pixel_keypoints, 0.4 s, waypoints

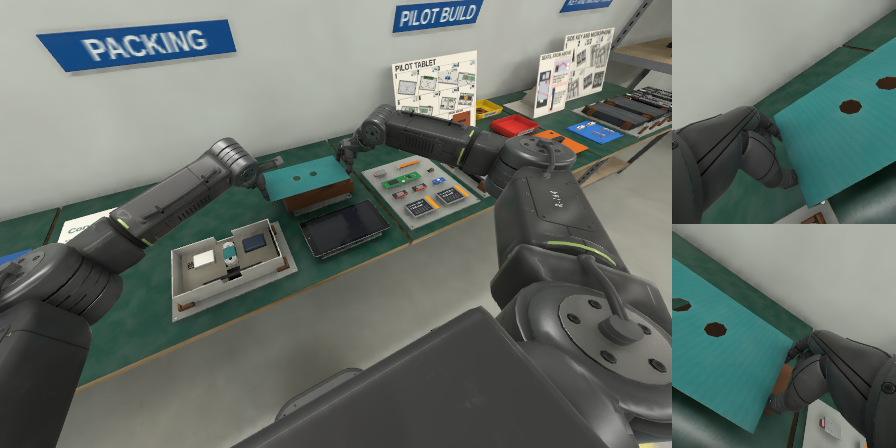R 21 -174 693, -17 68 71, -42 -70 57, 33, tips 13 8 105, 13 70 106, 6 36 62, -8 33 55, -18 32 50. L -198 -94 628, 17 55 82, 44 70 -56, 28, tips 10 -11 104, 11 -68 105, 6 -36 61, -8 -34 54, -18 -33 49. Base. Camera 524, 0 -63 -77

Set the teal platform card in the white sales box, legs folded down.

R488377400484442418479431406t500510499i500490499m500500496r500501498l500500498 L368424384400488395397465409t503502500i501499500m500500500r500500500l500500500 B500500500
